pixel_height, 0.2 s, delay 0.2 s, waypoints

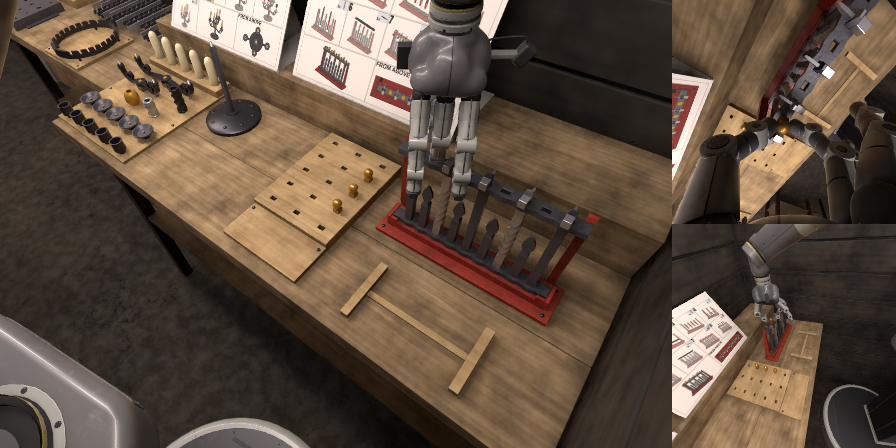R 126 426 484, 1 100 -4, -15 -4 -99, 13, tips 0 -21 175, 30 94 176, 0 16 178, -30 95 176. Base. Camera 668, -5 79 62, 100 6 0

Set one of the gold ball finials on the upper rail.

R435146233500500500487t500510496i500500500m500484494r500500500 B500500500
